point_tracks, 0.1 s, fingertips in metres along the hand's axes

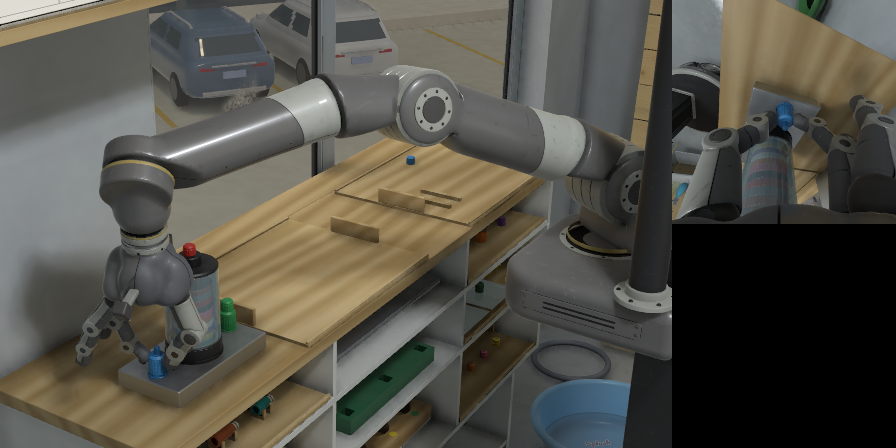R -241 173 1491, 0 84 54, -96 -15 22, 17, tips 0 -20 176, 30 94 177, 0 21 177, -30 95 176. Base. Camera 812, 1 -92 -39
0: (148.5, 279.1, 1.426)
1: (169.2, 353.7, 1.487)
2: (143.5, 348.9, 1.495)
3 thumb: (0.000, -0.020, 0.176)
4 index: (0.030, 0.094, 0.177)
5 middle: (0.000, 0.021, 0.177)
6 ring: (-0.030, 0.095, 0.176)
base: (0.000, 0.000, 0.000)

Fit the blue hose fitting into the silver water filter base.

0: (148.4, 280.8, 1.426)
1: (164.0, 354.3, 1.489)
2: (148.5, 351.4, 1.494)
3 thumb: (0.000, -0.007, 0.171)
5 middle: (0.000, 0.000, 0.169)
6 ring: (-0.030, 0.094, 0.176)
